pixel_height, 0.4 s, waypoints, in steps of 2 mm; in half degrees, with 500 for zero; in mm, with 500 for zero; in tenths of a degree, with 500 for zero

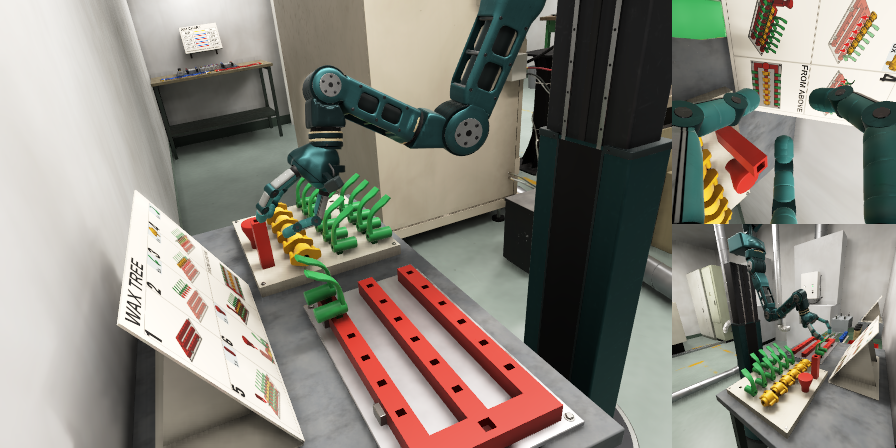R -152 329 715, -72 66 -22, -70 -68 23, 48, tips 0 -32 153, 28 16 152, -28 16 153. Base. Camera 1369, -6 44 90, 99 13 0

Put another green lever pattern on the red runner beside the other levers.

R285202515524449520501i499500500m499500500 B500500500
